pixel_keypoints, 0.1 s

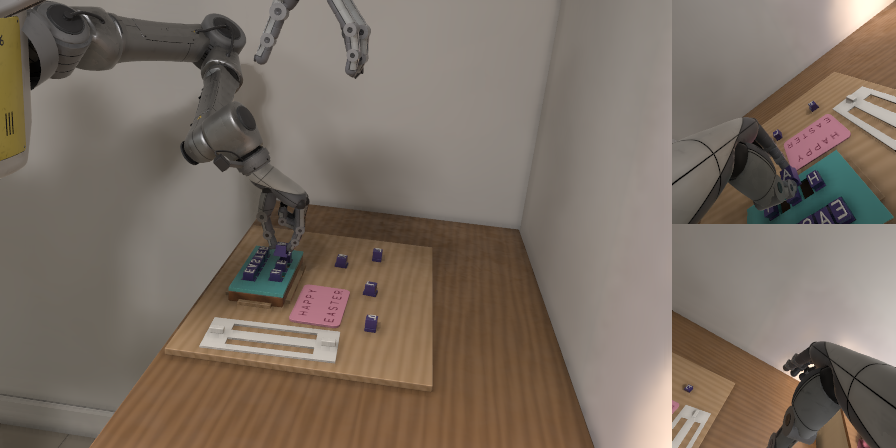R -34 -208 913, -9 94 33, 96 17 -22, 104, tips 9 -10 133, 25 112 135, 7 113 135, -11 113 131. L -101 35 1349, -9 94 33, -99 -12 7, 6, tips 16 -35 134, 17 -66 135, 7 -48 68, -11 -46 60. Base. Camera 1431, 9 -94 -33

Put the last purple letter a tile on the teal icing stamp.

R480121500427245500519262500 L448447504439537503448539503t501489497i502511497m500500500r500500500
